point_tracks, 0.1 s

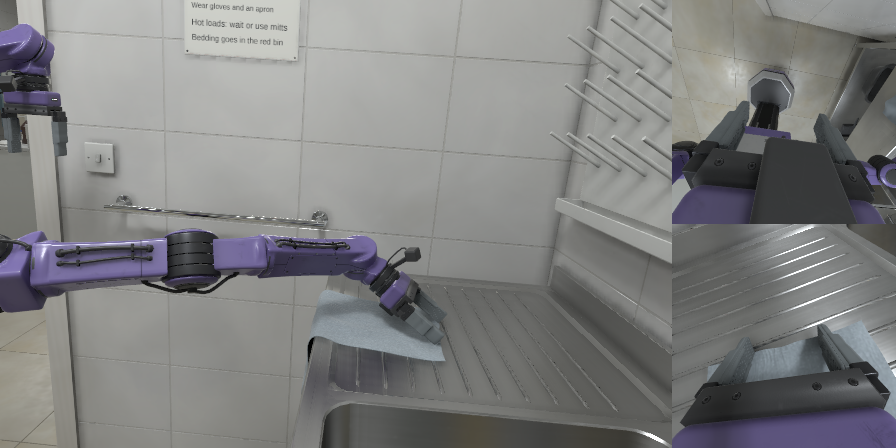R 204 203 883, 76 64 -9, -29 20 -94, 90. L -656 -165 961, -7 97 23, 100 8 -5, 94. Camera 1302, 7 -97 -23
0: (390.2, 284.5, 0.894)
1: (437.8, 312.8, 0.934)
2: (433.9, 335.7, 0.832)
10: (31.4, 91.0, 0.933)
11: (61.6, 149.7, 0.959)
12: (11.6, 145.9, 0.964)

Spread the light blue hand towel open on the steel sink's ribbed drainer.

0: (394.6, 291.5, 0.870)
1: (445.6, 322.1, 0.900)
2: (437.2, 346.0, 0.800)
10: (32.0, 91.1, 0.934)
11: (62.1, 149.8, 0.959)
12: (12.1, 146.0, 0.964)
